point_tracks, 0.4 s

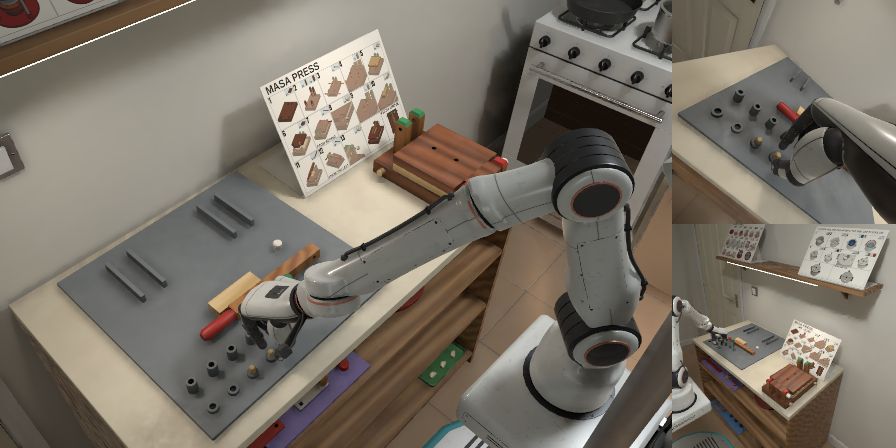R -129 242 1206, -1 71 71, -82 -41 40, 9, tips 21 45 177, 22 88 179, 9 62 105, -14 57 93, -30 55 85. Base. Camera 1070, 1 -71 -71
0: (265.2, 308.9, 1.121)
1: (275.3, 349.5, 1.200)
2: (263.9, 342.3, 1.212)
3: (0.021, 0.045, 0.177)
4: (0.022, 0.088, 0.179)
5: (0.009, 0.062, 0.105)
6: (-0.014, 0.057, 0.093)
7: (-0.030, 0.055, 0.085)
base: (0.000, 0.000, 0.000)

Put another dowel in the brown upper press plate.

0: (265.3, 311.2, 1.126)
1: (275.2, 351.5, 1.205)
2: (264.0, 344.3, 1.216)
3: (0.021, 0.045, 0.176)
4: (0.022, 0.088, 0.178)
5: (0.008, 0.061, 0.106)
7: (-0.030, 0.055, 0.084)
